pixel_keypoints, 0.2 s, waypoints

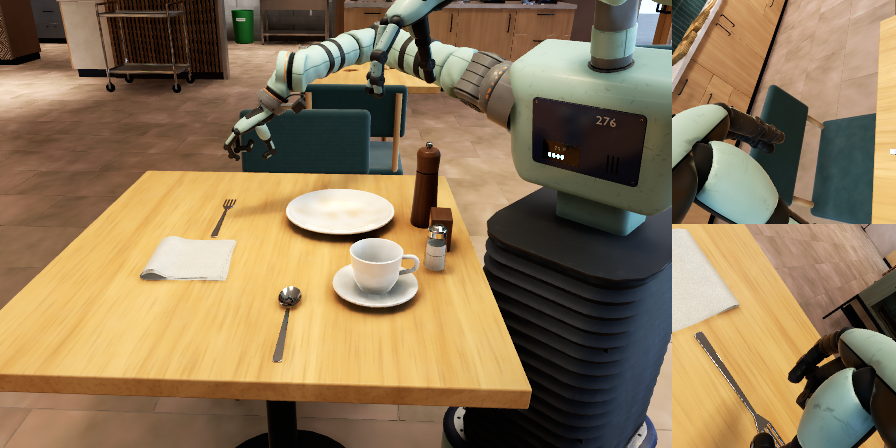R -178 -134 1125, 1 90 43, -98 10 -19, 30, tips 13 9 92, 13 68 92, 5 37 63. L 79 -168 625, 0 90 43, 73 -29 61, 81, tips 13 10 103, 18 -89 104, 3 -90 105. Camera 492, 0 -90 -43

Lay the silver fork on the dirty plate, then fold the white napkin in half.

R379365516394446512376447519t500506498i501493500m500500499 L572128500
